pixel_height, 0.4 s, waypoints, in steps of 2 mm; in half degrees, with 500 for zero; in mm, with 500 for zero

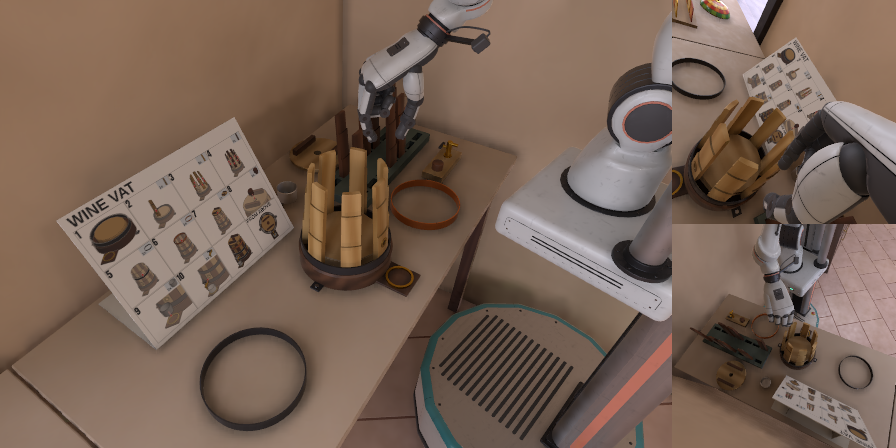R 102 485 796, 0 100 -1, -98 0 -18, 21, tips 22 37 177, 22 96 178, 9 62 105, -14 57 94, -30 56 84. Camera 1533, 0 68 73, 100 0 0

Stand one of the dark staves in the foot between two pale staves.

R389093526501551495502t499499500i500501500m500500500r500500500l500500500
